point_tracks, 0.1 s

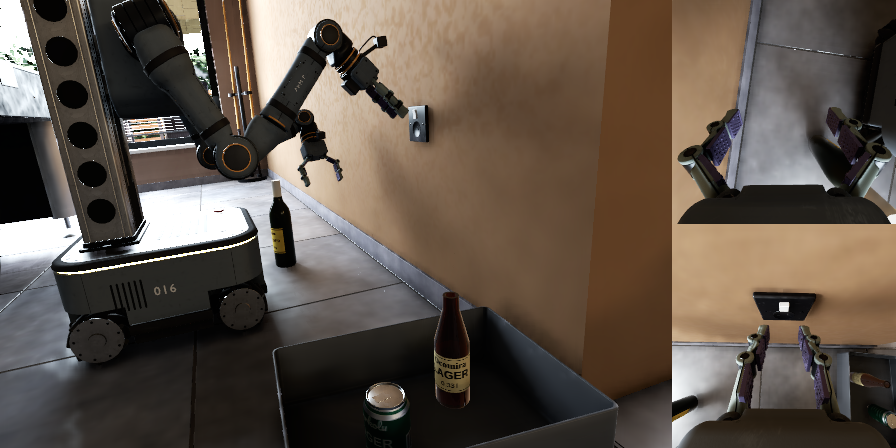R 142 -272 968, 73 57 38, 30 22 -93, 40. L -37 -134 1327, 31 93 -21, -88 20 -43, 106. Camera 508, -9 -96 -26
0: (359.1, 73.1, 0.922)
1: (389.2, 109.4, 0.995)
2: (400.2, 108.5, 0.940)
10: (312.9, 149.2, 1.351)
11: (306.2, 185.0, 1.300)
12: (340.7, 178.9, 1.353)

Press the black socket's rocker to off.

0: (359.1, 73.1, 0.923)
1: (389.2, 109.4, 0.995)
2: (400.2, 108.5, 0.940)
10: (312.9, 149.2, 1.351)
11: (306.3, 184.9, 1.299)
12: (340.7, 178.9, 1.353)
